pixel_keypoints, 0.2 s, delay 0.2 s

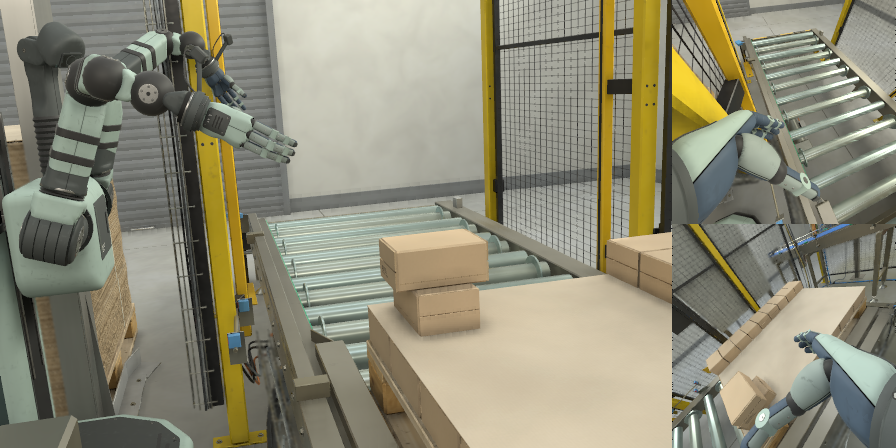R -106 -151 1124, 68 14 73, 62 43 -66, 81, tips 13 -31 89, 18 110 90, 3 111 91, -11 111 88. L -256 -335 1855, 74 67 -1, 18 -21 -96, 81, tips 13 10 103, 18 -89 104, 3 -89 105, -11 -90 102. Camera 1100, -7 -97 -21

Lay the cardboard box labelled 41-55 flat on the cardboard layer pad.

R424422536459406530488463547t500500501i500501500m500500500r500500500 L374273500407306500405327500
